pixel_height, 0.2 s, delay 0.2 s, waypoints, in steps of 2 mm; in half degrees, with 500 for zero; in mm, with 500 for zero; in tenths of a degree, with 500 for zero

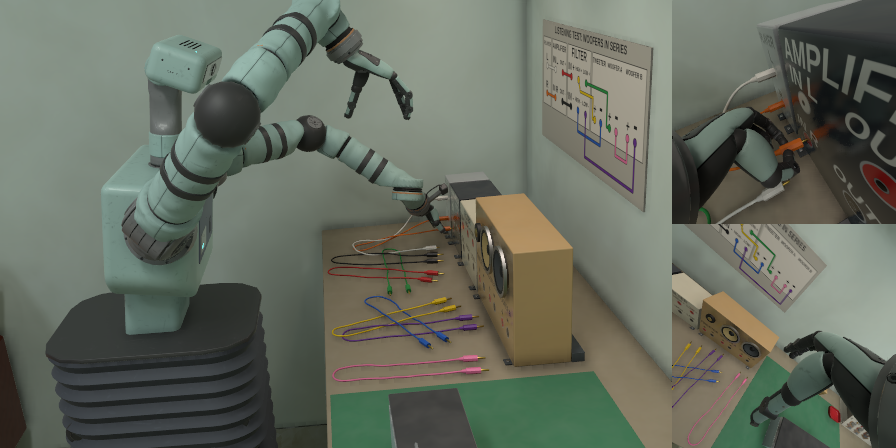R 50 257 1300, -5 99 10, 100 6 -4, 81, tips 13 -10 103, 18 89 104, 3 90 105. L 229 721 1929, 50 86 -6, 3 -9 -100, 3, tips 15 -28 90, 15 -48 92, 6 -38 52. Base. Camera 1562, -3 33 94, 100 9 0

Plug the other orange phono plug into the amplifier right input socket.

R377112652499499500500 L444231421501500500497t501493497i501506496m500500500 B500500500
